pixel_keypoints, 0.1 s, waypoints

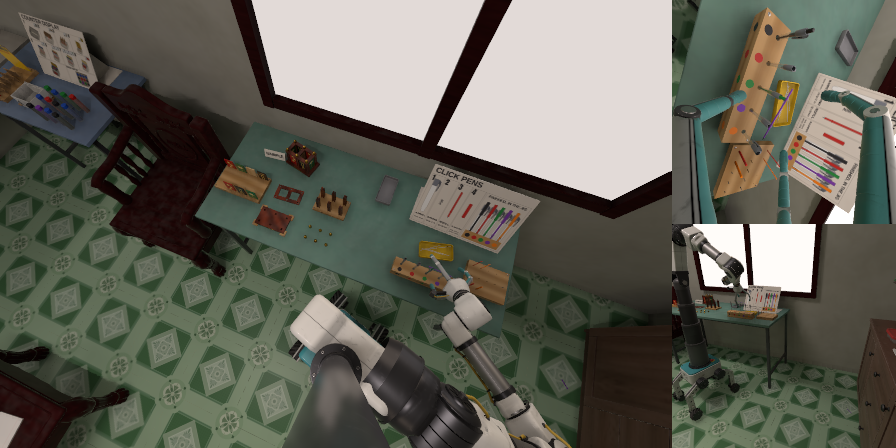R 407 181 1120, 3 -26 96, 42 -87 -25, 127, tips 0 -70 200, 60 34 200, -61 35 200. Base. Head 39 69. Camera 2039, 0 -36 -93

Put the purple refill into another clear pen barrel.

R612589518595585512609550520t500519500i483490500m517491500 B500501500
